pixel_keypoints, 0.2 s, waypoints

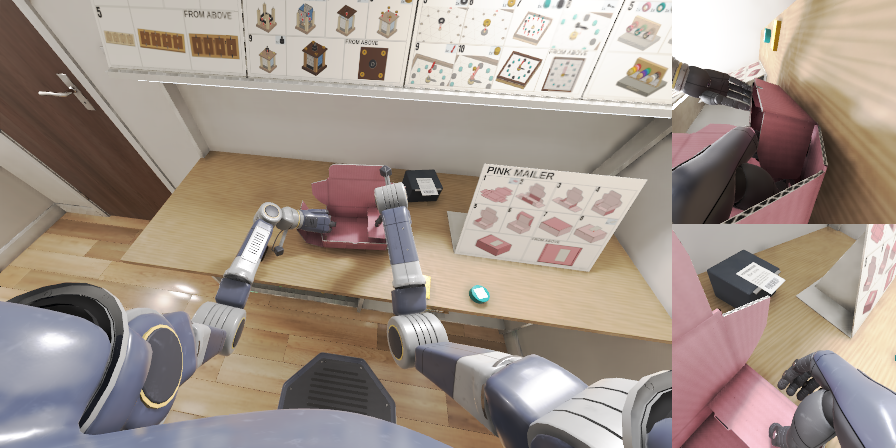R 165 -3 767, -34 33 88, 94 2 35, 40, tips 10 19 124, 21 74 125, 4 74 126, -13 75 122, -27 77 110. L -36 1 828, 26 -6 96, -95 -17 25, 0, tips 16 -42 122, 27 -55 126, 6 -52 124, -11 -43 56, -22 -42 51. Base. Camera 1472, 0 -59 -81

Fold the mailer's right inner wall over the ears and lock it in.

R580478517543497487557500510t502498500i500500500m500501500r500500500l500500500 L479505509487501508492503508t503465480i495513495m498519488r500500500l501501500
